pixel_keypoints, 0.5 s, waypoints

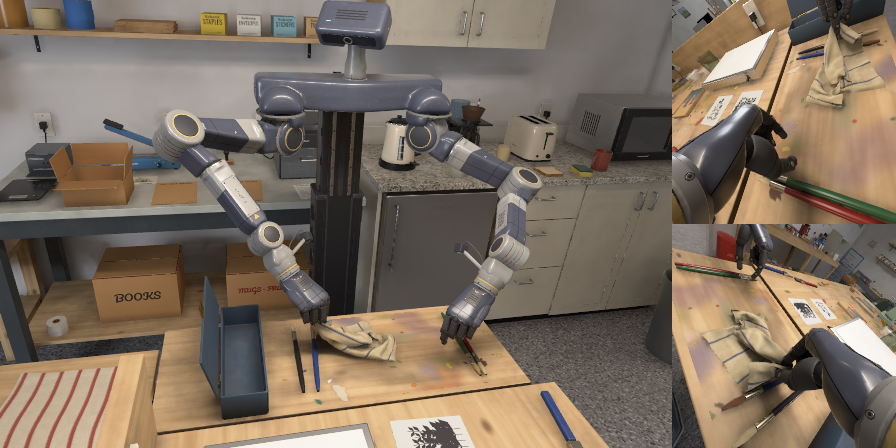R -41 235 1123, 12 88 47, 76 22 -62, 0, tips 15 42 124, 16 56 127, 7 45 63, -10 42 56, -22 42 51. L 271 263 1119, -17 84 51, 70 -26 67, 18, tips 15 -23 124, 15 -71 126, 7 -43 72, -10 -40 64, -21 -38 58. Base. Camera 777, 5 -90 -44

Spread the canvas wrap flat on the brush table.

R474584500478642502486649498t501512496i503482494m500500501r500500500l500500500 L604585523589637522587653510t500501500i500500500m500499503r500500502l500500501 B500500500
